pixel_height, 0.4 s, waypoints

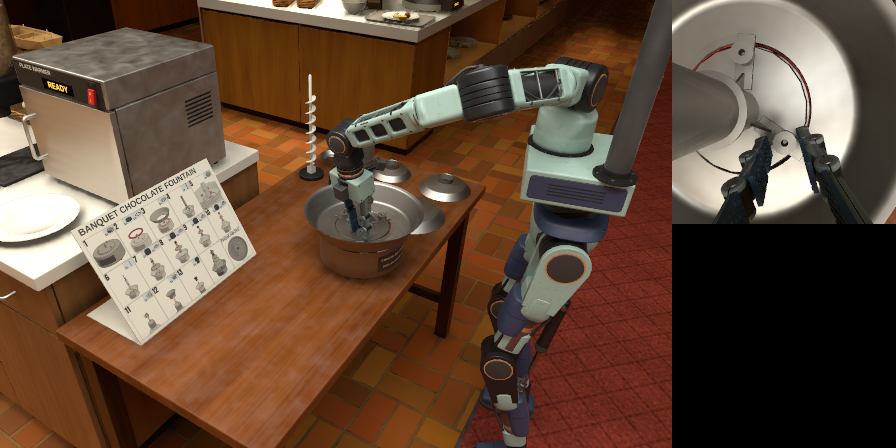R 72 782 1189, 16 98 15, 69 0 -72, 31. Base. Camera 923, 1 54 84, 100 -1 0

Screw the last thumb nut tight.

R360227140501442500500
